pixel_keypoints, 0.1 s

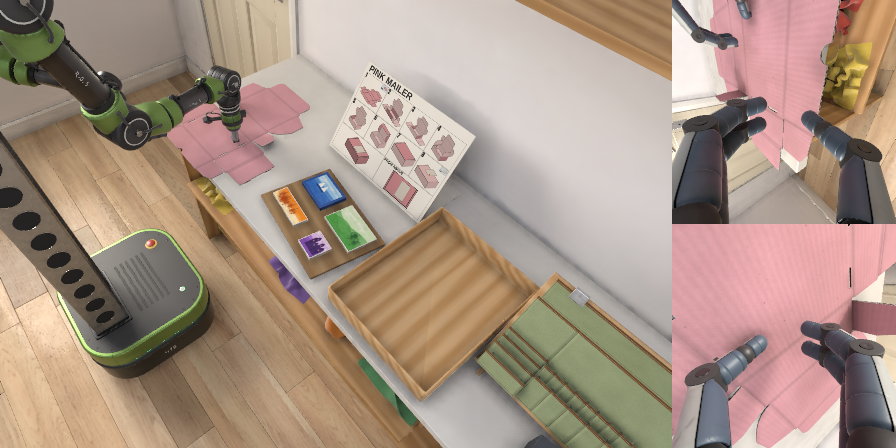R -350 -319 1547, -22 12 97, -30 -95 5, 34, tips 0 -26 145, 12 25 146, -12 25 146. L -550 -314 1497, 60 4 80, -55 75 37, 35, tips 0 27 146, 12 -25 146, -12 -25 146. Base. Camera 1089, 4 -60 -80

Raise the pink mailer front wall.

R395344505398379505392344505t500472502i500500500m500500500 L298362515328383516335358515t500500500i500500500m500500500 B500500500
